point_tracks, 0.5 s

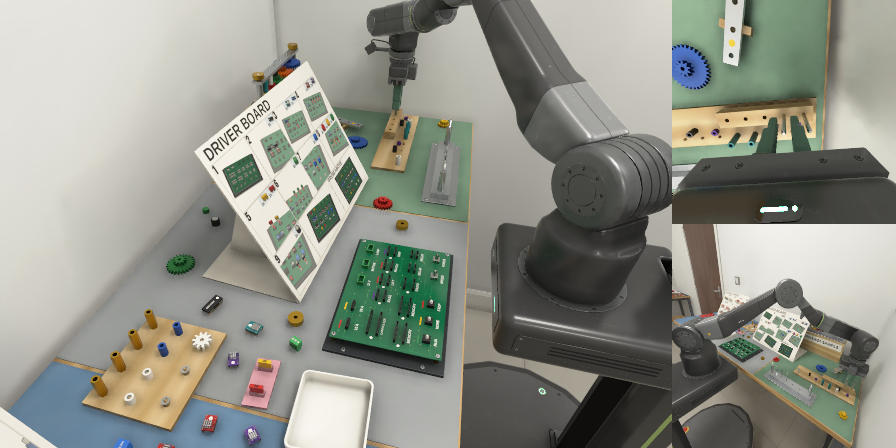R 174 -344 1260, -1 79 62, 26 -59 76, 18. Camera 1372, 1 -79 -62
0: (400.0, 59.9, 1.186)
1: (394.8, 105.2, 1.245)
2: (396.8, 100.0, 1.274)

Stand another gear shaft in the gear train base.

0: (400.2, 60.4, 1.186)
1: (395.3, 104.4, 1.252)
2: (396.4, 101.7, 1.268)
